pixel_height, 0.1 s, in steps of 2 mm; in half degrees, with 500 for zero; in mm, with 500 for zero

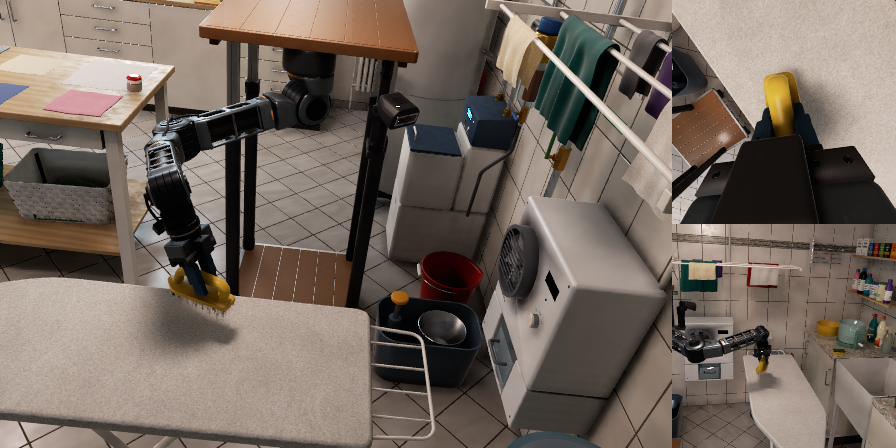R -192 779 890, 34 93 -15, -42 1 -91, 30. Camera 1769, 6 55 83, 99 -11 0

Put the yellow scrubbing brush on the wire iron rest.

R225288499499515500471
